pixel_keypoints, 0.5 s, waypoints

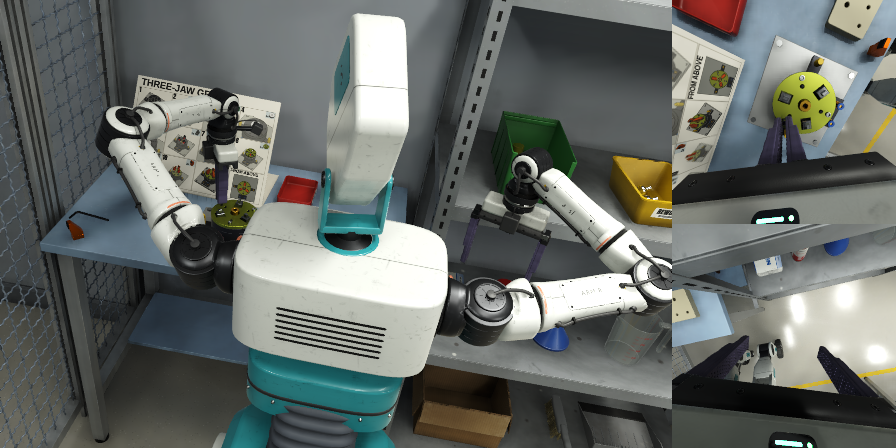R 349 95 1297, -12 81 58, 87 36 -32, 128. L -294 -70 1517, -12 81 58, 38 58 -72, 8. Base. Camera 969, 12 -81 -58

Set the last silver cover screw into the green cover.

R673497500 L386401503387464505384459501 B500500500
